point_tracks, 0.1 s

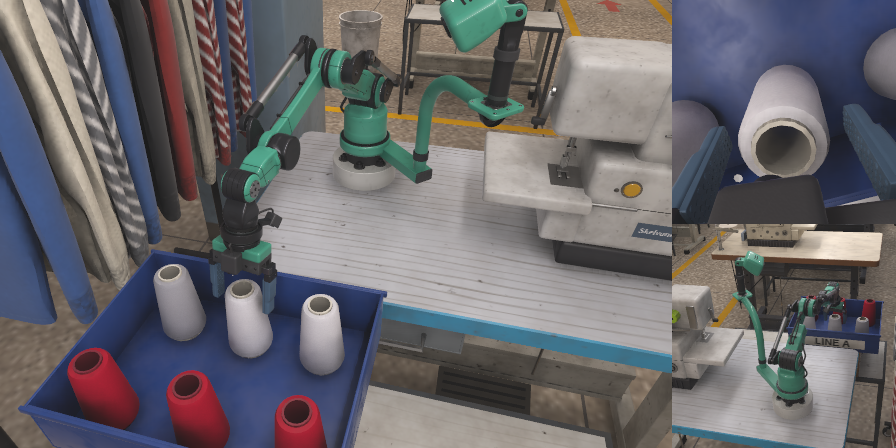R -139 107 728, -7 88 46, -92 -24 32, 76. Camera 610, -1 -79 -62
0: (240.6, 223.9, 0.673)
1: (270.1, 304.4, 0.713)
2: (215.1, 285.9, 0.743)

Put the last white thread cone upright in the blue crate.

0: (240.9, 192.1, 0.651)
1: (271.3, 277.0, 0.691)
2: (214.6, 259.1, 0.721)
